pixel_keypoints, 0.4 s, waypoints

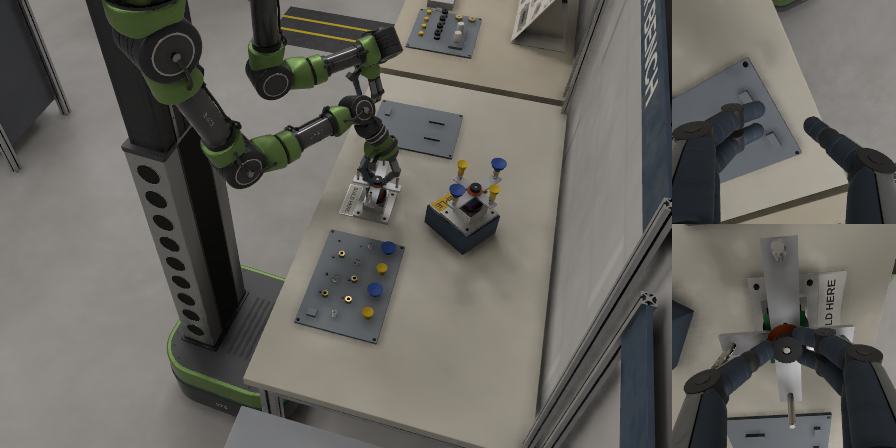R 116 -123 1761, -1 65 76, -96 -21 17, 16, tips 0 -17 144, 12 16 146, -12 18 146. L 90 -390 1975, -1 64 77, -66 -58 48, 36, tips 0 27 145, 12 -26 147, -12 -26 146. Base. Camera 1374, 1 -65 -76

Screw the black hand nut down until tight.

R544384502545434502537432501t500508496i500494497m500493497 L530260500523303499534314501t500500500i500500500m500500500 B500500500
